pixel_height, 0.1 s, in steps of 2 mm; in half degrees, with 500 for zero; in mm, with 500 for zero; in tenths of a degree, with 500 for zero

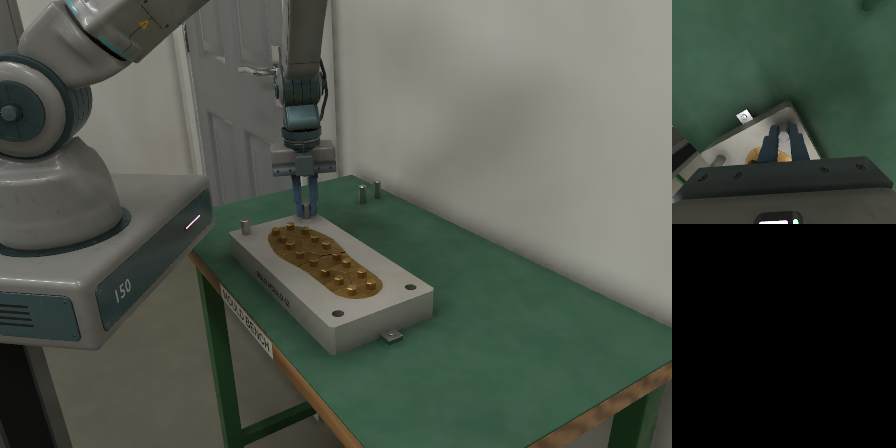R -70 390 962, 0 100 0, 99 0 12, 15. Base. Camera 1231, -2 40 92, 100 4 0

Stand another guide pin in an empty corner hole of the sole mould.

R305208420500500500511
